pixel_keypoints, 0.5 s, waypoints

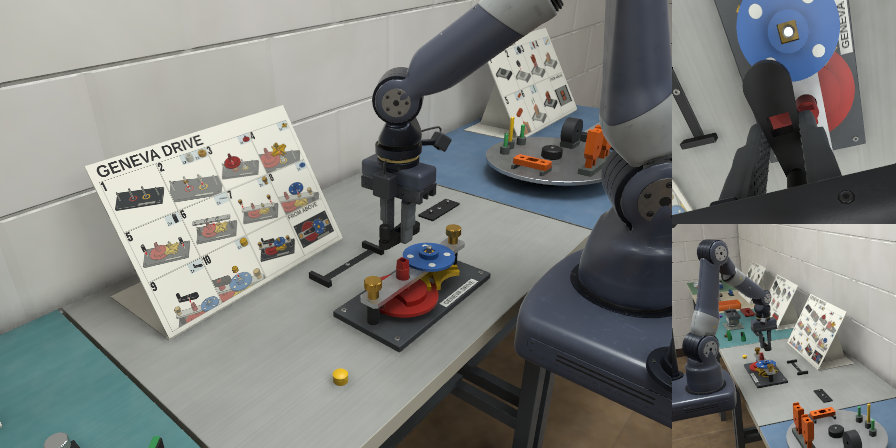R 100 12 888, 4 88 47, 75 28 -60, 25. Base. Camera 1406, -4 -89 -46

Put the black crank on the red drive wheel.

R561435478556535470565540486 B500500500
